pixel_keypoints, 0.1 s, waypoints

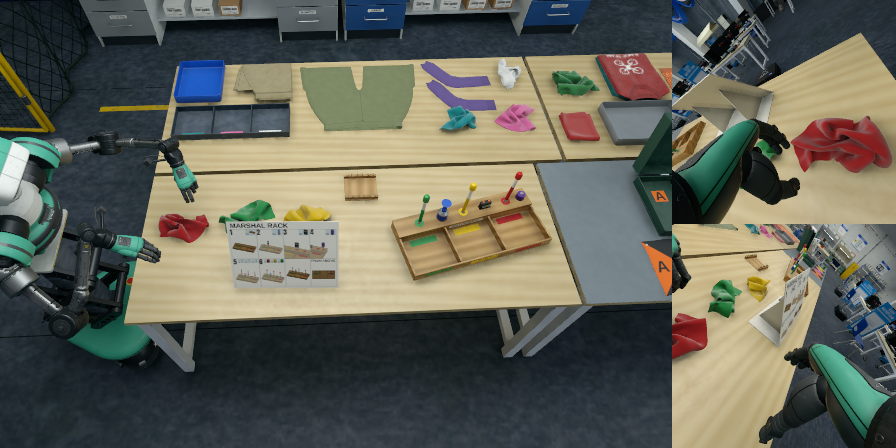R -697 110 1668, 0 54 84, 100 -8 5, 96, tips 15 -12 123, 21 106 124, 4 106 125, -13 107 122, -28 104 102. L -623 -123 1947, 0 54 84, -48 -74 47, 45, tips 15 -17 124, 24 -77 125, 6 -77 125, -10 -40 66, -22 -39 60. Base. Camera 1725, 0 -53 -84

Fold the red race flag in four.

R294518500290546500322542500 L345431505352451503355464506t500498500i500501500m500501500r501500500l500500500 B500500500
